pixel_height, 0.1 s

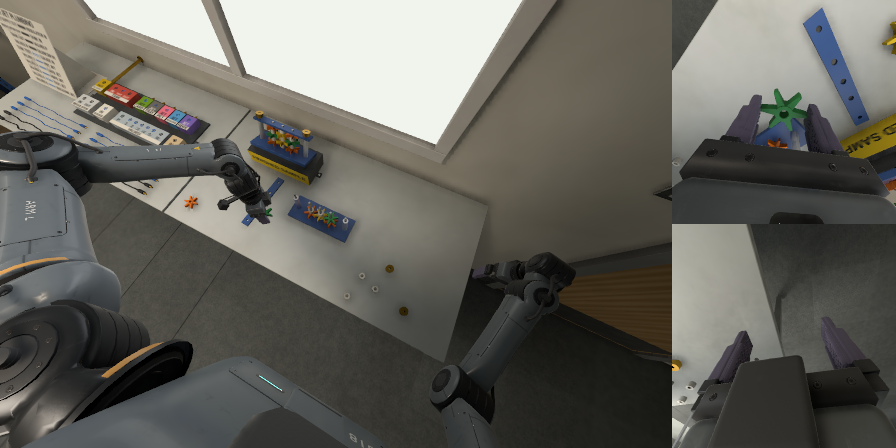R 510 748 90, 0 100 0, 89 0 -46, 94. L -256 732 328, 0 100 0, -21 0 98, 57. Base. Head 28 69. Camera 849, 0 93 36, 100 0 0

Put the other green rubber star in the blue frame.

R491281101 L273207131500518500496 B500500500
